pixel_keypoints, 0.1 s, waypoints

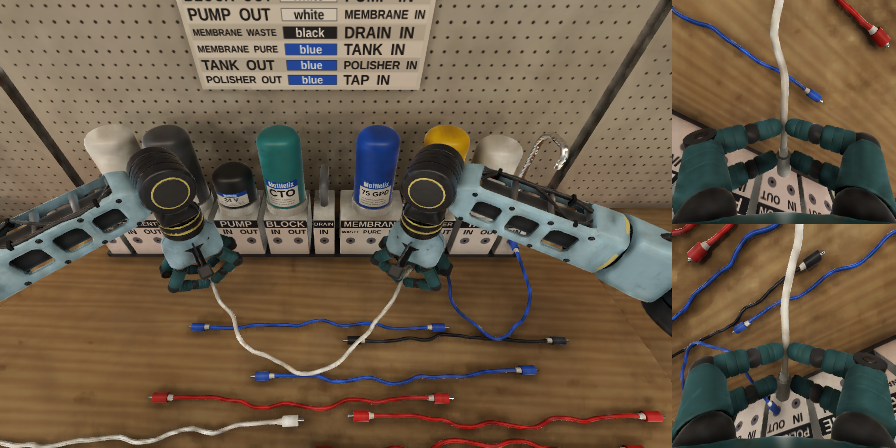R 124 96 554, 1 70 72, -85 -37 37, 1, tips 19 -7 109, 19 10 109, -19 13 108, -19 -14 108. L -225 98 558, -1 70 72, -84 39 -39, 1, tips 19 8 109, 19 -9 109, -19 -13 109, -19 13 109. Base. Head 0 45. Camera 569, 0 -71 -71

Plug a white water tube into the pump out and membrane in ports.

R578504546570572545562568536t500503498i500497498m500497498r500503498 L373505545387572544396569535t500497498i500505498m500503498r500496498 B500500500 E500499
